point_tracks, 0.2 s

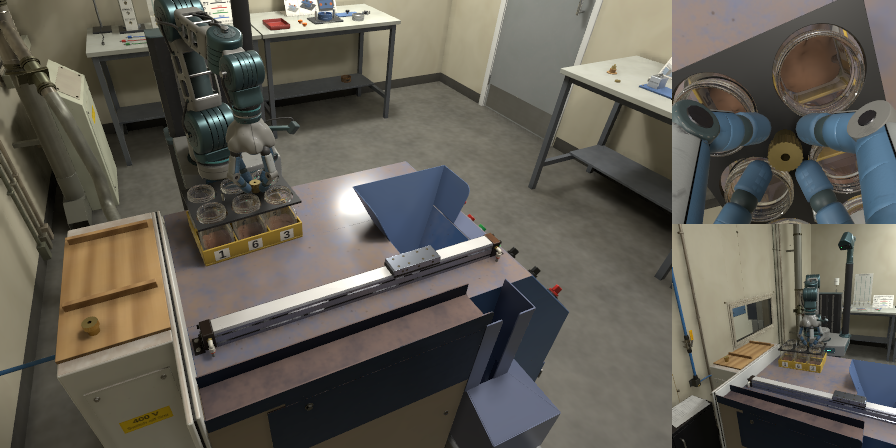R -191 -101 1032, -1 79 61, -63 47 -62, 34, tips 0 -27 157, 26 0 157, 0 26 158, -27 0 157. Base. Camera 696, 1 -79 -62
0: (248.9, 134.0, 0.959)
1: (262.7, 175.7, 1.049)
2: (245.7, 185.0, 1.016)
3: (0.000, -0.027, 0.157)
4: (0.026, 0.000, 0.157)
5: (0.000, 0.026, 0.158)
6: (-0.027, 0.000, 0.157)
base: (0.000, 0.000, 0.000)

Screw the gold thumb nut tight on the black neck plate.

0: (248.5, 134.2, 0.957)
1: (257.6, 174.4, 1.053)
2: (250.6, 186.5, 1.011)
